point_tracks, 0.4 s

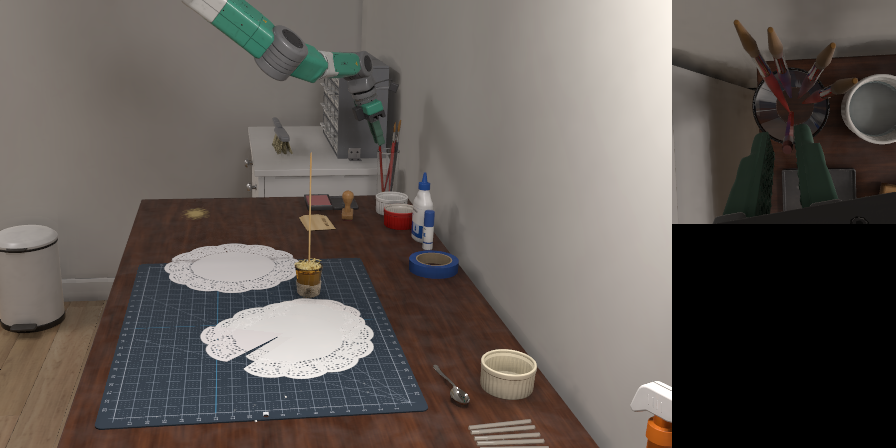R 123 -242 2232, 31 86 40, 31 31 -90, 17. Camera 663, 2 -95 -32
0: (365.9, 99.6, 2.184)
1: (375.7, 137.1, 2.249)
2: (380.4, 139.8, 2.216)

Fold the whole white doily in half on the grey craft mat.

0: (352.2, 78.6, 2.115)
1: (362.5, 118.1, 2.179)
2: (365.4, 120.9, 2.149)
